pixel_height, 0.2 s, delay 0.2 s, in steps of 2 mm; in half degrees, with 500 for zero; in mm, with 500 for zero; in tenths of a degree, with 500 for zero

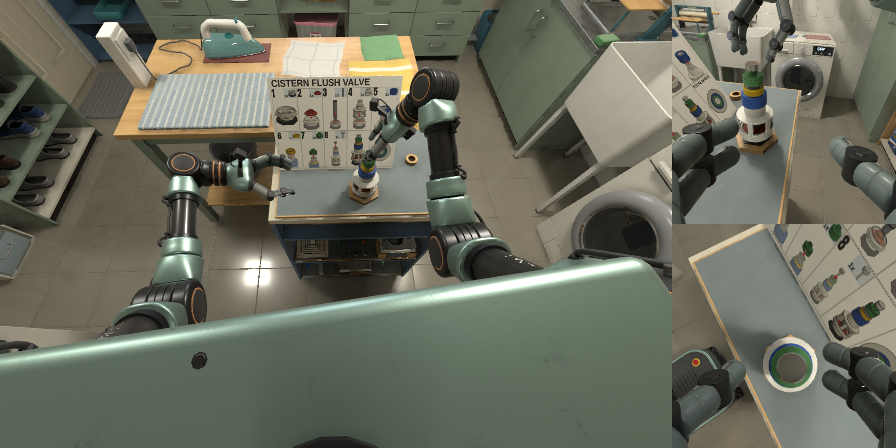R 98 555 499, -40 90 17, 40 0 92, 57, tips 0 -37 146, 12 37 147, -12 37 147. L -128 562 405, 94 29 15, 15 0 -99, 67, tips 0 43 146, 12 -41 147, -12 -41 147. Base. Camera 1659, 0 90 43, 100 0 0

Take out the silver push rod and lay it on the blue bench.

R369152539500500500479t500512500i500489500m500489500 L286176548500500500499t500500500i500500500m500500500 B500500500
